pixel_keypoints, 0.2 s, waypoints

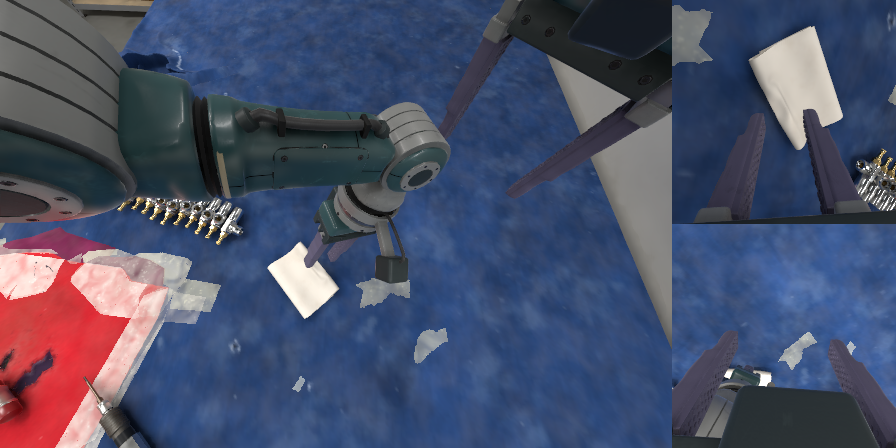R 148 -69 228, 0 36 93, 66 70 -27, 80. L -23 55 373, -36 52 77, -86 14 -50, 33. Camera 1239, 0 -36 -93

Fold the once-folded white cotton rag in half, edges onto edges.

R785173500 L512495473456552474509545505
